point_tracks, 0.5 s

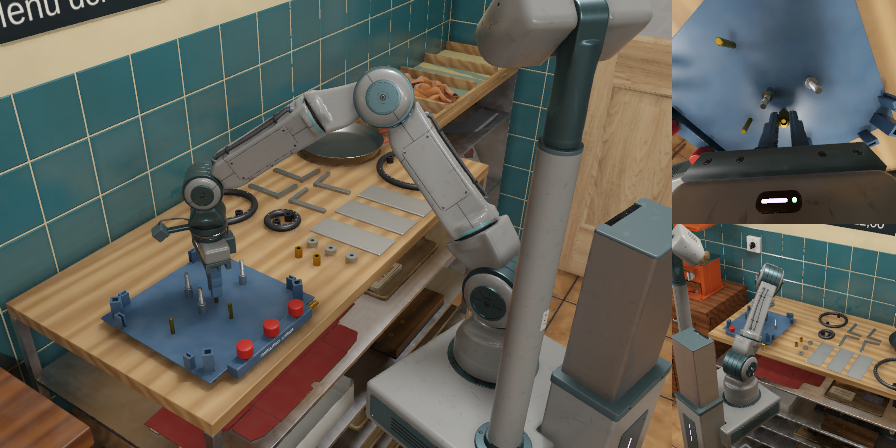R -234 123 1306, 0 85 52, -41 -48 78, 15. Base. Camera 845, 0 -85 -53
0: (208.2, 234.0, 1.243)
1: (216.6, 291.3, 1.292)
2: (211.8, 281.3, 1.320)
base: (0.000, 0.000, 0.000)

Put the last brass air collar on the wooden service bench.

0: (227.2, 205.4, 1.234)
1: (234.5, 263.7, 1.284)
2: (230.1, 255.2, 1.309)
